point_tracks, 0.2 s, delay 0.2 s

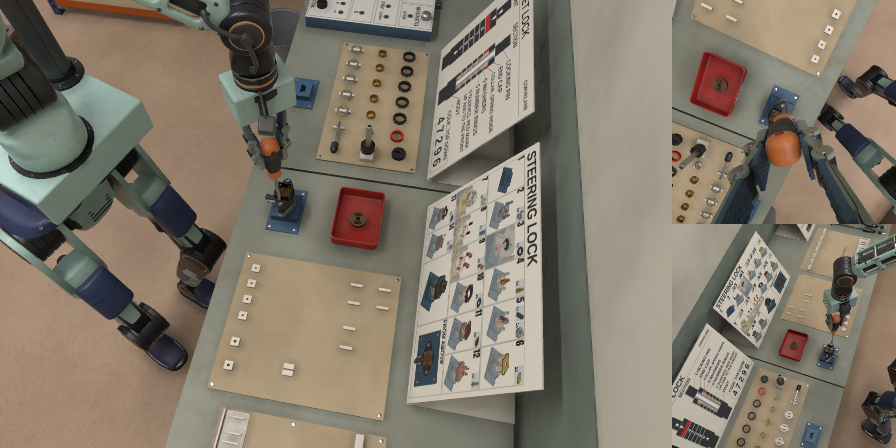R -114 -124 891, 0 48 88, -88 42 -23, 31. Base. Camera 1768, 0 -49 -87
0: (260.4, 104.2, 0.785)
1: (282.3, 145.8, 0.896)
2: (255.8, 157.2, 0.885)
base: (0.000, 0.000, 0.000)

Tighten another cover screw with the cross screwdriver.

0: (260.7, 106.8, 0.792)
1: (279.6, 148.1, 0.903)
2: (259.2, 159.0, 0.891)
